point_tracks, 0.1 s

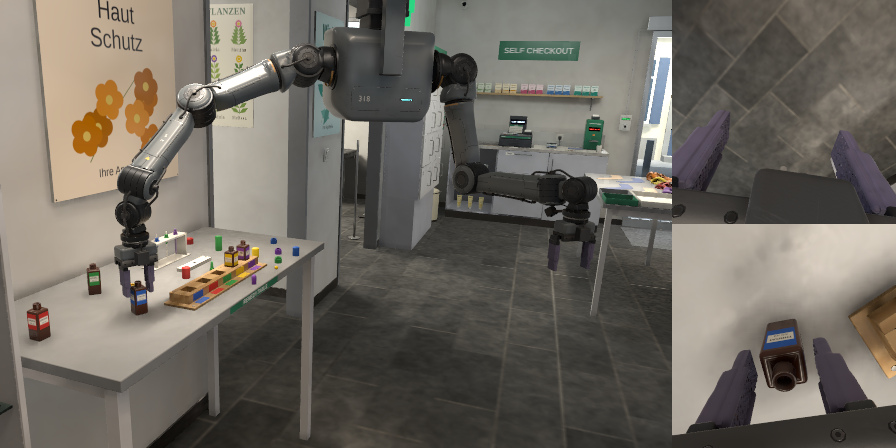R -521 172 1430, -3 97 24, 73 -14 67, 51. L 641 112 1494, -3 97 24, -97 3 -25, 94. Base. Camera 1473, 3 -97 -24
0: (134.5, 244.7, 1.402)
1: (123.7, 291.6, 1.406)
2: (150.1, 285.5, 1.454)
10: (574.0, 221.2, 1.465)
11: (549.9, 264.6, 1.479)
12: (585.6, 262.6, 1.508)
base: (0.000, 0.000, 0.000)

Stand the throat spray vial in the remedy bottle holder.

0: (134.4, 244.7, 1.402)
1: (131.2, 289.8, 1.420)
2: (142.8, 287.1, 1.441)
10: (574.0, 221.3, 1.465)
11: (549.9, 264.6, 1.479)
12: (585.6, 262.6, 1.508)
